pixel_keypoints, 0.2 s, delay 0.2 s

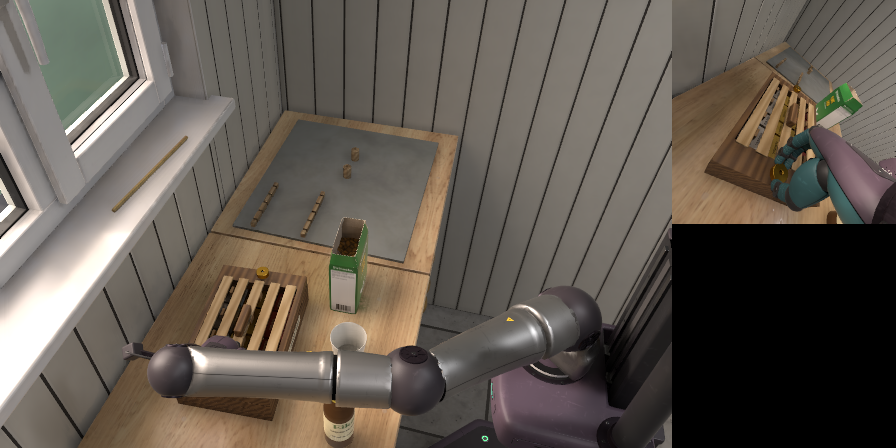R -217 287 1076, 0 72 70, 32 -66 68, 19, tips 15 28 124, 24 62 125, 7 63 126, -10 43 56, -22 42 51. Base. Camera 1052, -1 -72 -69

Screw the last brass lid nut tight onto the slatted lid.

R374669498381735501387716494t500499500i500501500m500501500r500500500l500500500 B500500500
